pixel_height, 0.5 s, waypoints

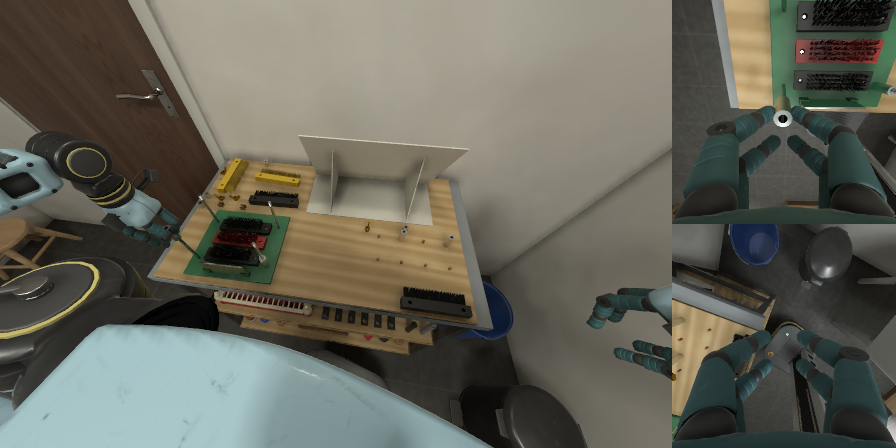R 436 376 63, 0 100 0, 25 0 -97, 26, tips 18 -21 131, 19 21 131, -19 22 131, -19 -21 131. L -397 436 279, 0 100 1, 99 0 -12, 13, tips 19 14 131, 19 -16 131, -19 -11 130, -19 12 130. Base. Head 23 54. Camera 610, 0 81 58, 100 0 0

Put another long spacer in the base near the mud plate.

R620333233500500500501t500500500i500500500m500500500r500500500 L185253082500500500487t500492497i500513495m500507497r500493497 B500500500 E500500
